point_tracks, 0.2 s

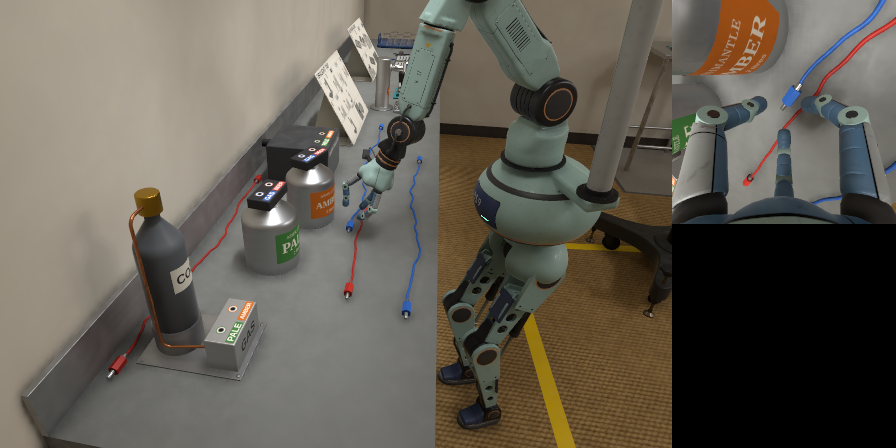R 57 -44 1247, -44 72 54, 88 45 13, 45, tips 0 -31 147, 26 15 146, -26 15 146. Base. Camera 1516, 1 -85 -53
0: (378.3, 171.6, 1.183)
1: (345.5, 200.9, 1.243)
2: (366.7, 212.0, 1.252)
3: (0.000, -0.031, 0.147)
4: (0.026, 0.015, 0.146)
5: (-0.026, 0.015, 0.146)
base: (0.000, 0.000, 0.000)

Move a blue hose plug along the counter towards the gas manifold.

0: (377.4, 173.6, 1.187)
1: (344.6, 202.6, 1.247)
2: (365.9, 213.7, 1.256)
4: (0.026, 0.016, 0.147)
5: (-0.026, 0.016, 0.147)
